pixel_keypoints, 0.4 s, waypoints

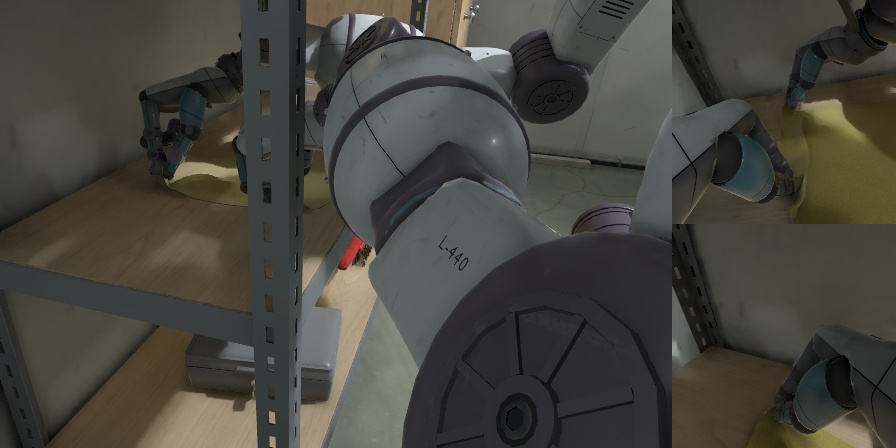R -260 -88 753, -18 97 -13, -98 -17 6, 0, tips 17 47 154, 26 60 154, 9 56 79. L -85 -39 697, -12 67 74, 99 13 5, 0, tips 21 -50 154, 25 -64 155, 9 -54 81. Camera 757, 4 -89 -45

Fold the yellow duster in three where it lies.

R342300501332416501316411502t505515496i501489496m500500500 L442351499446459498430456498t501485495i502515495m500499498
